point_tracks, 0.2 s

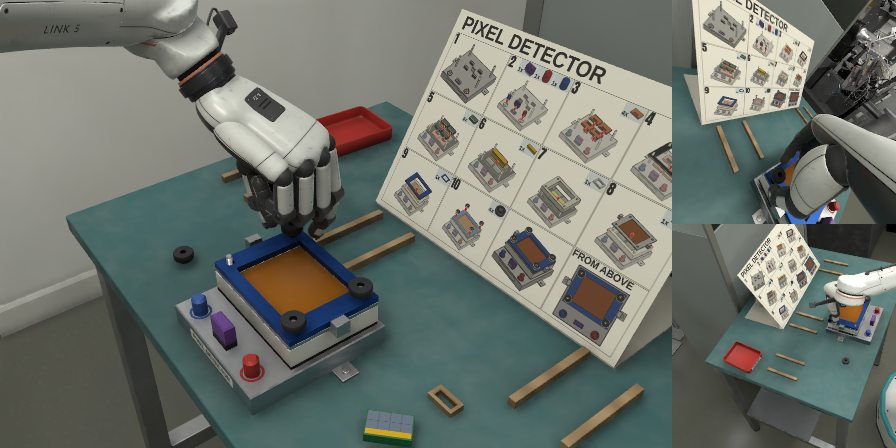R -53 -5 880, 2 80 61, 93 21 -31, 22, tips 22 36 176, 22 97 178, 9 62 105, -14 57 94, -31 55 85. Base. Camera 611, -2 -81 -59
0: (285.7, 133.8, 0.808)
1: (276.3, 215.0, 0.887)
2: (307.3, 222.1, 0.874)
3: (0.022, 0.036, 0.176)
4: (0.022, 0.097, 0.178)
5: (0.009, 0.062, 0.105)
6: (-0.014, 0.057, 0.094)
7: (-0.031, 0.055, 0.085)
base: (0.000, 0.000, 0.000)

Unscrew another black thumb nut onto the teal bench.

0: (287.2, 133.9, 0.811)
1: (281.4, 212.4, 0.894)
2: (304.0, 226.5, 0.870)
4: (0.021, 0.097, 0.178)
7: (-0.030, 0.055, 0.085)
